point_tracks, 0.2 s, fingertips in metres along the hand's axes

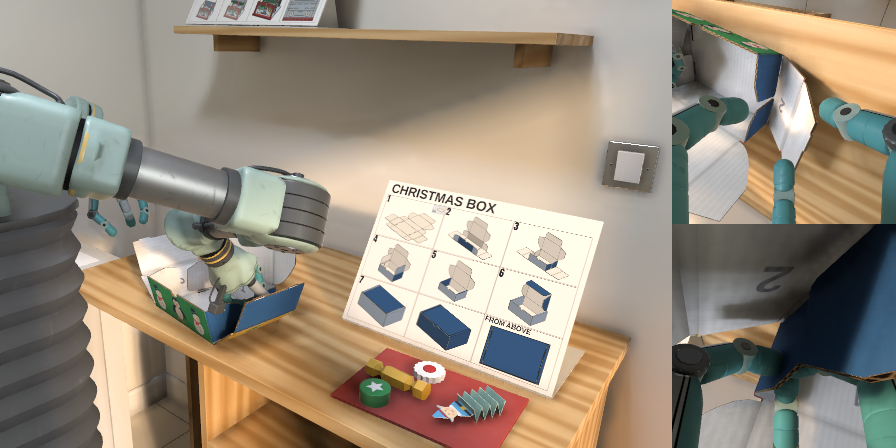R -147 151 1113, 39 65 66, -71 -25 66, 0, tips 0 -10 132, 5 5 133, -5 5 132. L -436 -3 1200, 40 91 6, -91 40 7, 59, tips 0 38 147, 33 -19 146, -32 -18 146. Base. Camera 540, 3 -95 -31
0: (228.1, 263.8, 1.034)
1: (262.8, 302.5, 1.106)
2: (256.5, 299.0, 1.120)
3 thumb: (0.000, -0.010, 0.132)
4 index: (0.005, 0.005, 0.133)
5 middle: (-0.005, 0.005, 0.132)
10: (102.9, 169.0, 1.194)
11: (110.5, 229.0, 1.203)
12: (143.9, 214.1, 1.197)
13 thumb: (0.000, 0.038, 0.147)
14 index: (0.033, -0.019, 0.146)
15 middle: (-0.032, -0.018, 0.146)
base: (0.000, 0.000, 0.000)

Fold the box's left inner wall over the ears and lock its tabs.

0: (228.3, 266.6, 1.036)
1: (265.7, 307.3, 1.101)
2: (253.3, 300.6, 1.127)
3 thumb: (0.000, 0.010, 0.116)
4 index: (-0.017, -0.010, 0.105)
5 middle: (0.019, -0.011, 0.104)
10: (92.2, 176.1, 1.241)
11: (102.4, 231.9, 1.220)
12: (136.5, 213.6, 1.240)
13 thumb: (0.000, 0.038, 0.146)
14 index: (0.032, -0.019, 0.146)
15 middle: (-0.032, -0.019, 0.146)
